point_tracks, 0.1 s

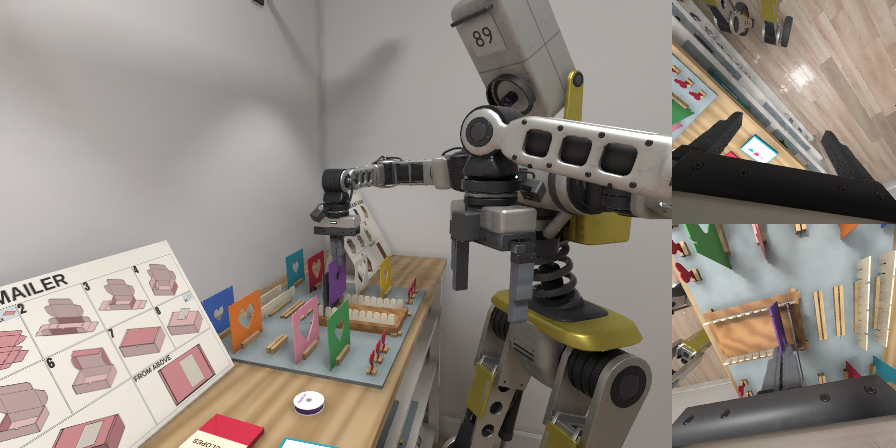R 4 97 1058, 2 98 17, -94 -4 35, 1. L 196 93 533, 2 98 17, 27 16 -95, 110. Base. Camera 441, -2 -98 -17
0: (335.8, 214.7, 1.037)
1: (340.4, 260.7, 1.054)
2: (332.9, 260.1, 1.061)
10: (489.0, 203.2, 0.512)
11: (519.6, 312.6, 0.471)
12: (457.3, 279.6, 0.594)
base: (0.000, 0.000, 0.000)

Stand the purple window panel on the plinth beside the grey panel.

0: (335.8, 215.9, 1.037)
1: (340.3, 261.8, 1.055)
2: (333.1, 261.2, 1.062)
